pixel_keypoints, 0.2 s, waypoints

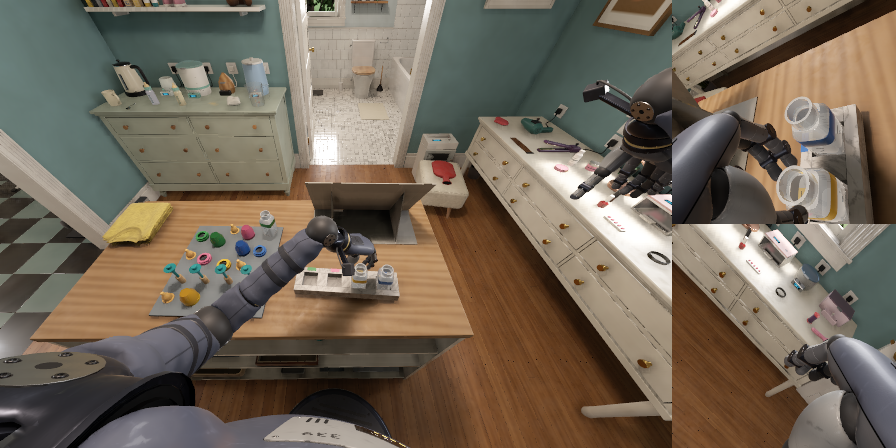R 556 -72 472, 0 68 74, 97 -17 15, 96, tips 15 -12 123, 21 106 124, 4 106 125, -13 107 122, -28 104 102. L 73 128 673, 2 68 73, -92 30 -26, 31, tips 14 -23 124, 25 -71 125, 6 -67 125, -10 -43 56, -22 -42 51. Base. Camera 706, 0 -67 -74

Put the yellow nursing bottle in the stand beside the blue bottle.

R821366500t500500500 L525515463511560465531548472t500507500i500493500m500491500r500502502l500501503 B500500500
